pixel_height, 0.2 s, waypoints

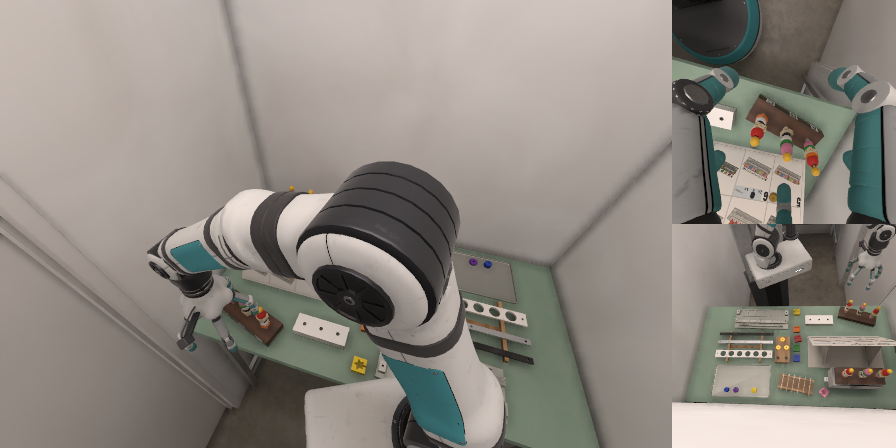R -273 628 294, 0 100 0, -58 -1 82, 140, tips 0 -78 147, 74 -24 147, 46 63 147, -46 63 147, -73 -24 147. Base. Camera 877, 0 72 70, 100 0 0

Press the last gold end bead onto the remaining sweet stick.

R220320250500502500501t500500500i500500500m500500500r500500500l500500500 B500500500
